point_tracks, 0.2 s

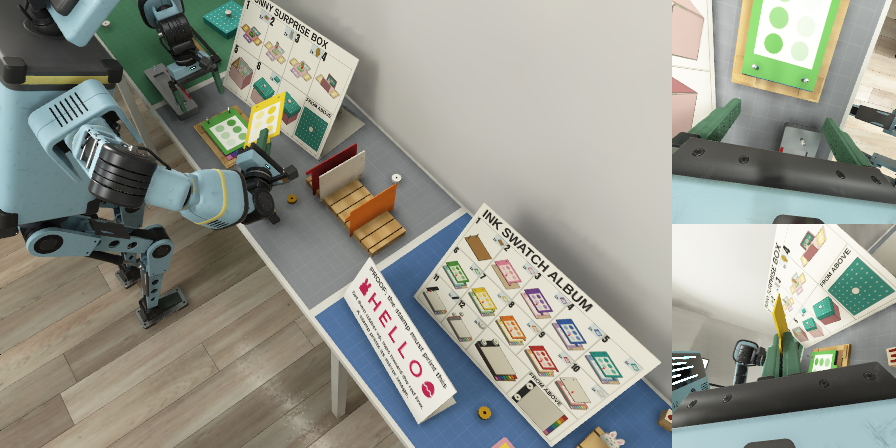R -170 -214 1291, 6 -84 54, 54 48 69, 1. L -383 -359 1532, 15 69 71, -79 52 -33, 110. Base. Camera 1168, 0 -54 -84
0: (257.8, 173.6, 1.226)
1: (261.7, 131.6, 1.284)
2: (267.2, 136.8, 1.298)
10: (186.4, 59.6, 1.448)
11: (180.9, 107.6, 1.511)
12: (220.6, 87.7, 1.554)
base: (0.000, 0.000, 0.000)

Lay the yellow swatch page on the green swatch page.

0: (258.4, 170.2, 1.238)
1: (257.5, 129.2, 1.296)
2: (262.1, 134.2, 1.312)
10: (186.3, 59.5, 1.448)
11: (180.9, 107.6, 1.511)
12: (220.5, 87.7, 1.554)
